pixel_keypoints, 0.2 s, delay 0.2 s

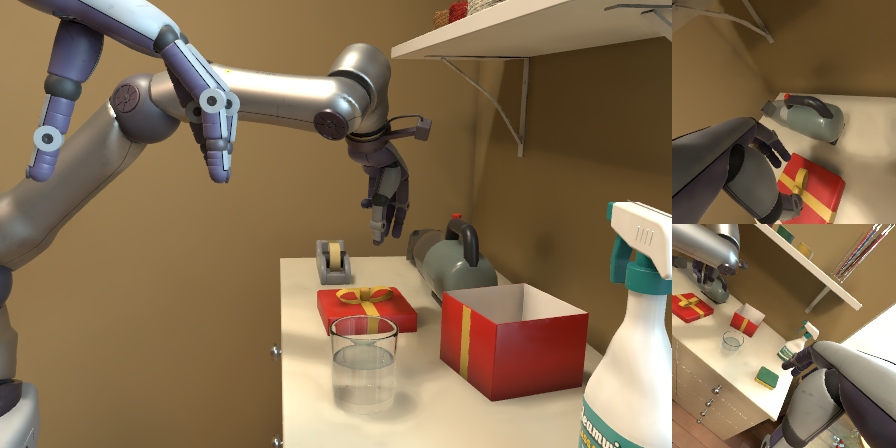R -151 -46 462, -1 98 20, 99 -3 17, 106, tips 16 -12 136, 28 115 137, 6 116 138, -18 116 134. L 76 11 950, -6 98 18, -37 15 -92, 46, tips 16 -20 137, 25 -82 138, 6 -82 138, -11 -30 88. Camera 354, 1 -98 -20

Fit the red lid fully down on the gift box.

R287154500207408500382406500 L528404510530526528534506524t500500500i500500500m500500500r500500500
